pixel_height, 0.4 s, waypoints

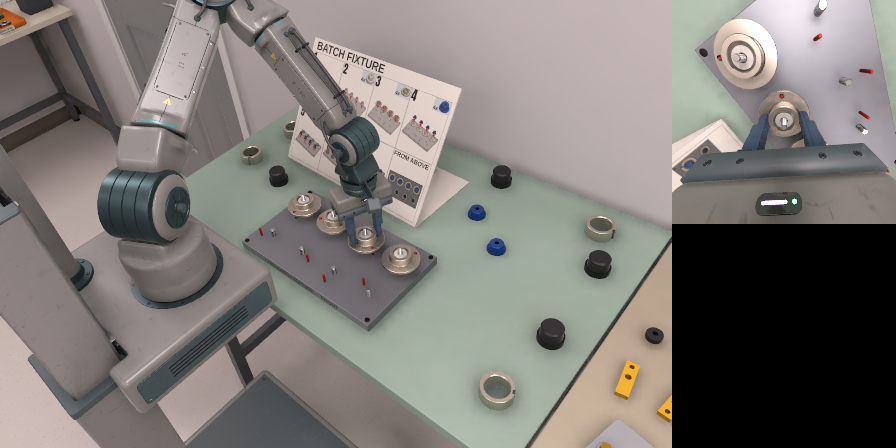R -39 796 817, 0 100 0, -93 0 -37, 43. Base. Camera 850, -8 68 73, 99 12 0

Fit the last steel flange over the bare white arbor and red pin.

R364232052500501501514 B500500500
